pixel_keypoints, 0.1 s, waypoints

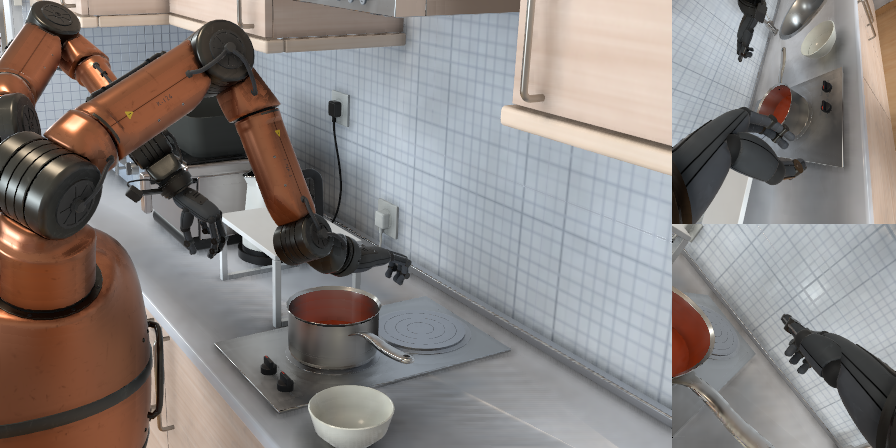R 76 112 1484, 30 79 53, 73 -54 40, 0, tips 55 80 67, 20 68 88, 4 70 93, -11 66 89. L -246 48 1622, -2 93 36, -96 -11 24, 24, tips 13 -21 104, 20 -58 105, 5 -57 105, -8 -34 55. Camera 776, 1 -95 -32

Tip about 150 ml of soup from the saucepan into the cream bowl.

R522545512540629514548617513t500501499i500500501m500500500r500501501 L354434511345522511369528508t500500500i500499500m500500500r500500499
